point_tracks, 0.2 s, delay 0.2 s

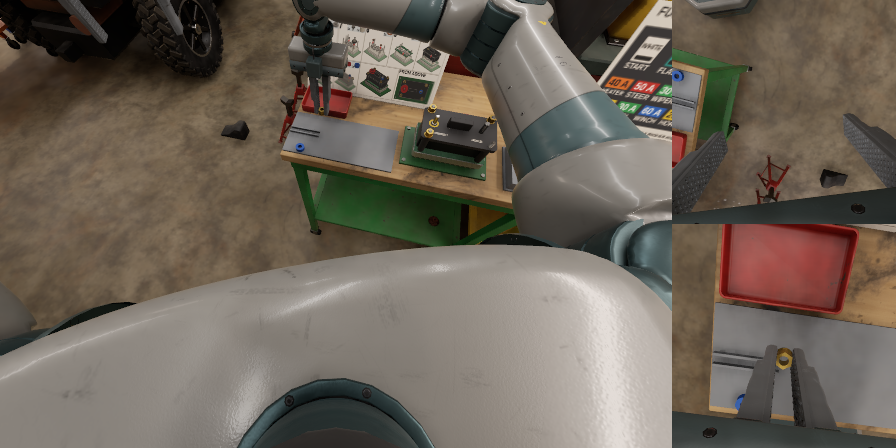R -41 -334 648, -1 35 94, 97 23 -8, 16. L -369 -364 416, 0 36 93, -98 16 -6, 128. Head -10 69. Camera 554, 0 -36 -93
0: (318.2, 65.6, 0.536)
1: (314.9, 106.3, 0.649)
2: (327.0, 108.7, 0.646)
10: (63.7, -76.4, 0.304)
11: (94.7, 31.6, 0.412)
12: (177.6, 23.1, 0.421)
head: (-0.176, 1.201)

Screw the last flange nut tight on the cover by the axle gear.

0: (342.6, 42.7, 0.470)
1: (337.1, 93.6, 0.582)
2: (345.0, 94.2, 0.581)
10: (64.0, -76.3, 0.304)
11: (94.8, 31.6, 0.412)
12: (177.7, 23.1, 0.421)
